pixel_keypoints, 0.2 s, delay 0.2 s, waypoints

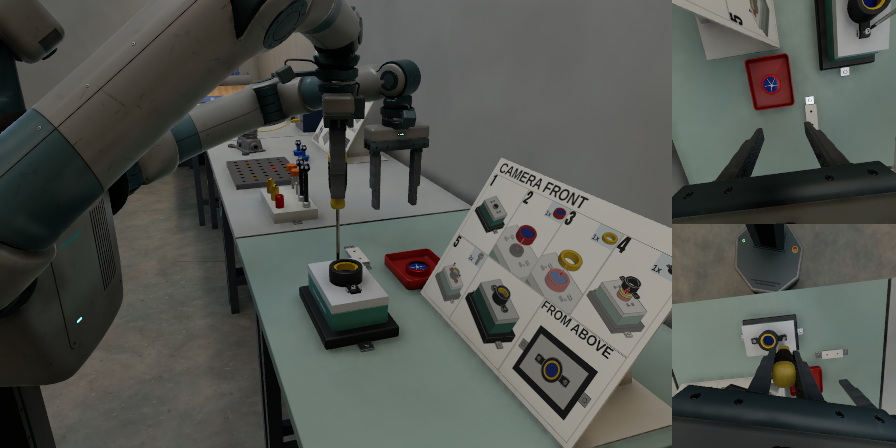R 3 -63 903, 1 93 37, -4 -37 93, 29. L 127 -51 1124, 1 93 38, -96 12 -27, 75. Base. Camera 511, -1 -93 -37

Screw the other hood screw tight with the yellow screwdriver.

R499343499510446516490443483 L559384500537468500576461500 B500500500
